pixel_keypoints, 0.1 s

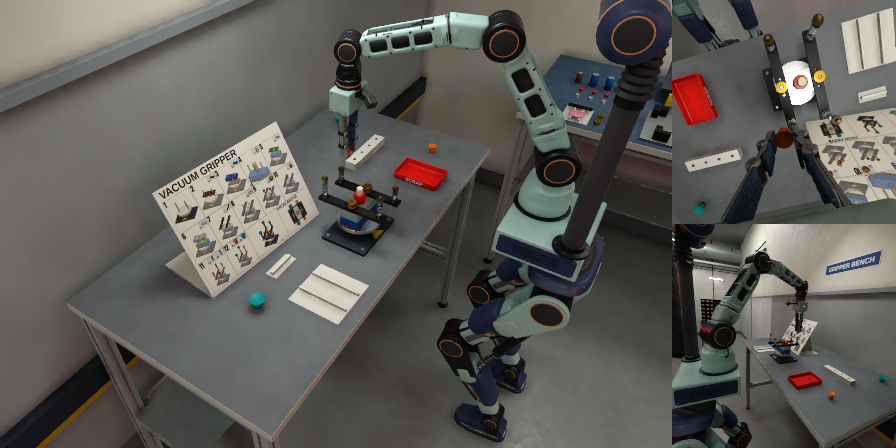R 32 -213 1435, 0 75 66, -54 56 -63, 27. Base. Camera 1857, 0 -76 -65

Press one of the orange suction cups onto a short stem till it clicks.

R506330498507385492503391504 B500500500
